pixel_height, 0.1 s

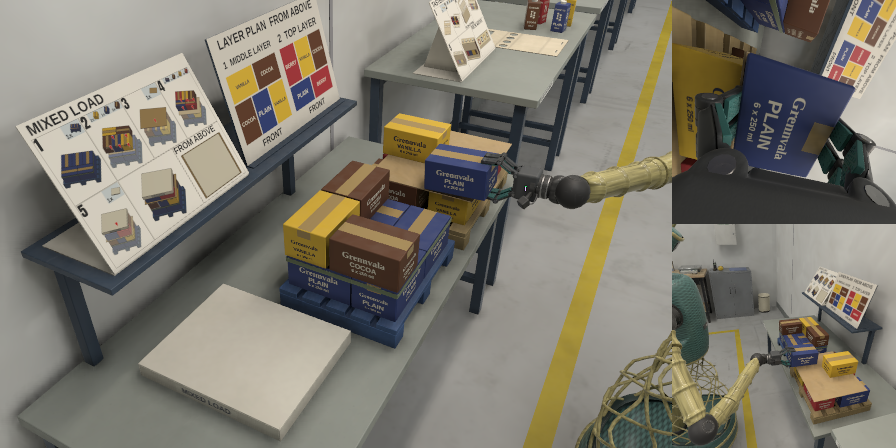R 407 828 1447, -88 6 48, -5 -100 3, 92. Base. Camera 1040, 0 56 83, 100 0 0

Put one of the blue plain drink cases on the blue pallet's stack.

R485169230503500505476 B500500500
